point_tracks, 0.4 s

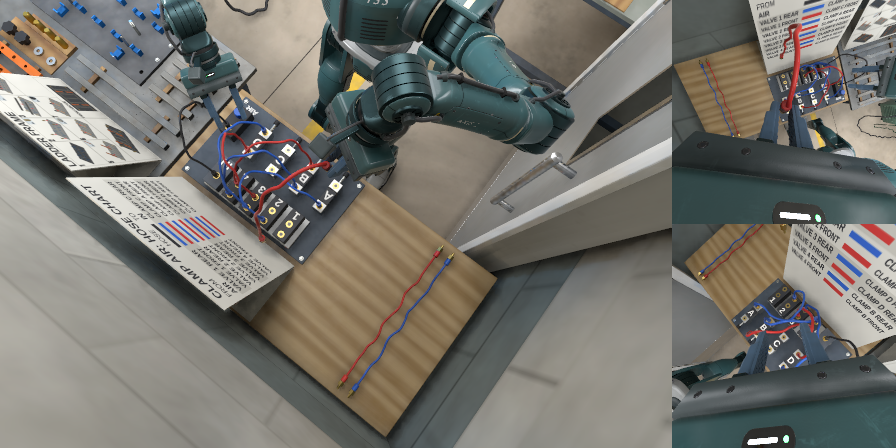R -228 -231 938, 24 71 66, -93 37 -7, 44. L -5 -93 674, -38 29 88, -36 -92 14, 14. Base. Camera 1208, 0 -19 -98
0: (205.3, 63.3, 0.859)
1: (243.3, 111.1, 0.940)
2: (215.4, 121.5, 0.936)
10: (366.3, 125.6, 0.569)
11: (328.0, 153.2, 0.677)
12: (335.9, 173.0, 0.672)
base: (0.000, 0.000, 0.000)

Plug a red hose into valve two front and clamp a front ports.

0: (205.4, 63.3, 0.859)
1: (243.3, 111.1, 0.940)
2: (215.4, 121.5, 0.936)
10: (357.9, 88.1, 0.571)
11: (314.4, 120.7, 0.673)
12: (316.9, 132.9, 0.669)
